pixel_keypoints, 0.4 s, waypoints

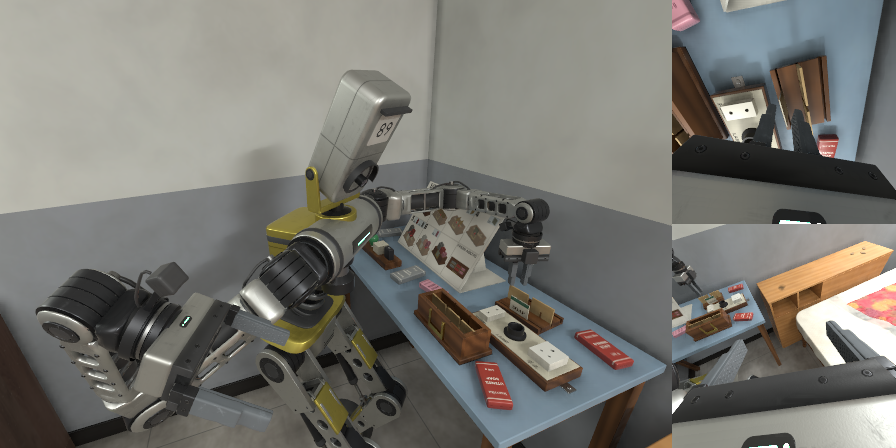R -76 168 359, 91 39 13, 0 32 -95, 110. L 515 159 884, 5 92 38, 100 -2 -8, 23. Base. Camera 628, -5 -92 -38

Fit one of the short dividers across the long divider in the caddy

R332663500 L695528519692580528681586508 B500500500
